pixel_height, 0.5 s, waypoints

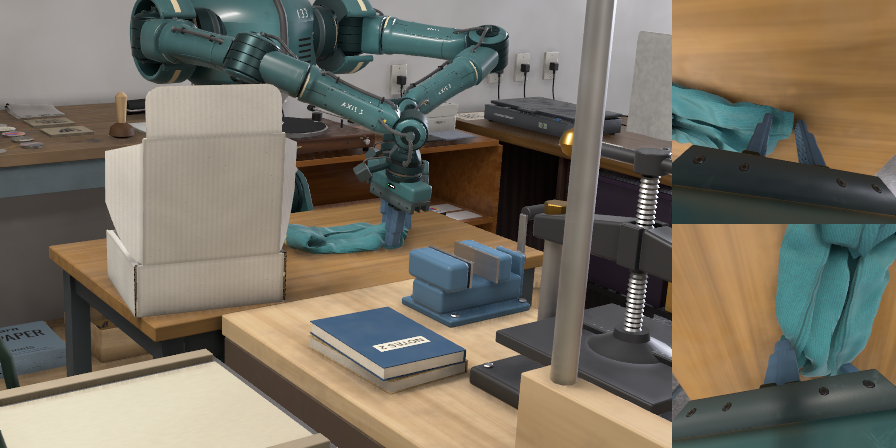R 122 541 1846, -10 99 12, -62 -16 77, 0. L 137 543 1964, 1 96 -28, 95 8 32, 32. Base. Camera 561, 1 27 96, 100 -4 0

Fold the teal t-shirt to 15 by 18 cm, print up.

R391240016500500500502 L396223015500500499500 B500500500
